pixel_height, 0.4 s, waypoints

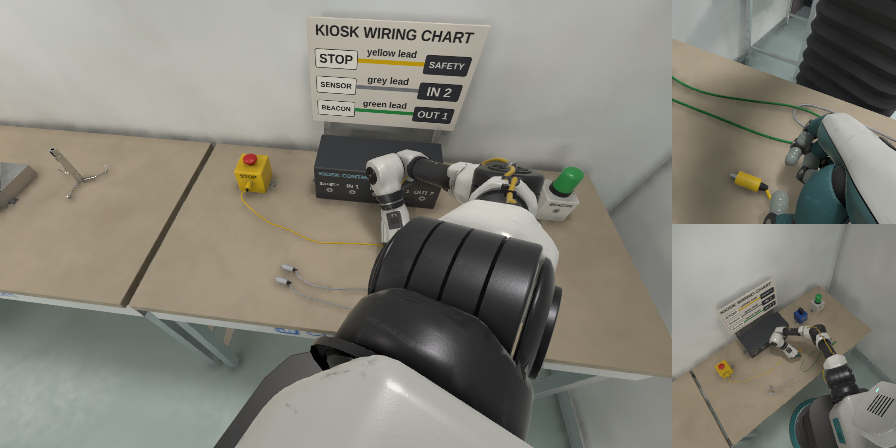R 199 687 428, 42 91 -4, -9 0 -100, 15, tips 17 25 106, 17 68 108, 6 43 74, -10 40 66, -21 39 59. Base. Head -57 53. Camera 727, 0 80 60, 100 0 0

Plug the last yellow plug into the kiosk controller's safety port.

R423257006500498500501t500500500i500500500m500500500r500500500l500500500 B500500500
